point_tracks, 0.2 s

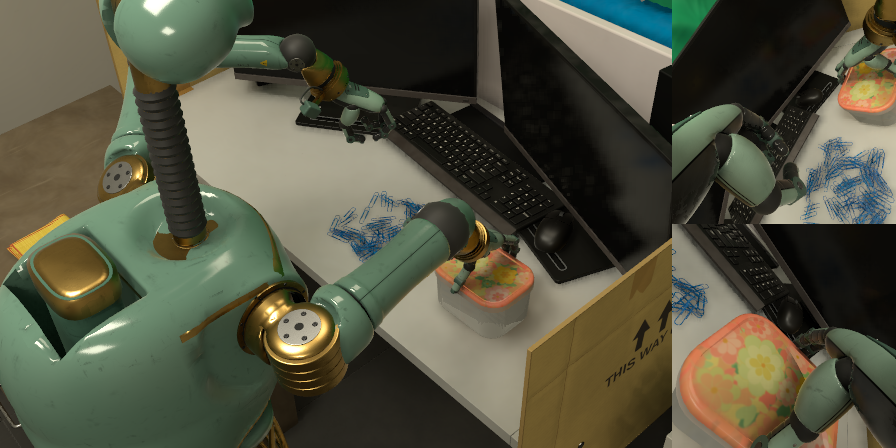R 238 78 1474, 6 72 70, 77 -48 43, 81, tips 13 -23 96, 18 100 97, 3 100 99. L 53 -134 1465, 8 74 67, -98 19 -10, 4, tips 15 -28 91, 15 -51 92, 6 -36 62. Camera 1888, -8 -74 -67
0: (486.0, 217.7, 1.391)
1: (459.7, 286.5, 1.453)
2: (503.0, 255.6, 1.496)
3: (0.013, -0.023, 0.096)
4: (0.018, 0.100, 0.097)
5: (0.003, 0.100, 0.099)
10: (363.8, 77.2, 1.385)
11: (360.8, 141.6, 1.464)
12: (375.1, 139.0, 1.466)
13: (0.015, -0.028, 0.091)
14: (0.015, -0.051, 0.092)
15: (0.006, -0.036, 0.062)

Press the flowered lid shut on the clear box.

0: (486.7, 218.4, 1.393)
1: (459.7, 287.2, 1.454)
2: (503.0, 256.9, 1.497)
3: (0.013, -0.009, 0.102)
4: (0.018, 0.088, 0.102)
5: (0.003, 0.094, 0.101)
10: (363.8, 77.2, 1.385)
11: (360.8, 141.6, 1.464)
12: (375.0, 139.0, 1.466)
13: (0.015, -0.027, 0.091)
